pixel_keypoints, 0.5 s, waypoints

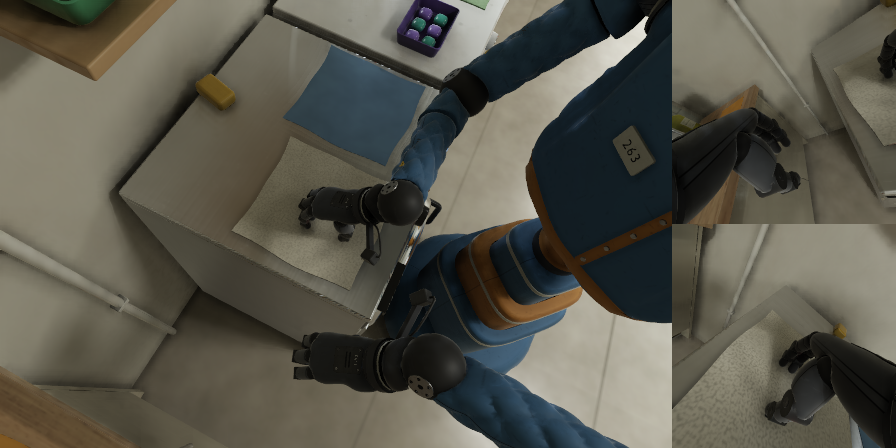R -21 8 811, -11 38 92, -89 -45 8, 57, tips 17 10 123, 27 83 125, 6 83 125, -16 83 121. L -7 208 642, -9 39 92, 99 14 4, 40, tips 17 -18 124, 26 -74 125, 6 -75 125, -15 -75 121. Camera 1618, 9 -39 -92

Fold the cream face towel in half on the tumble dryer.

R527413474530470478503450477t500509500i500491500m500491500r500493500 L503606583511636567480622571t500500500i500500500m500500500r500500500
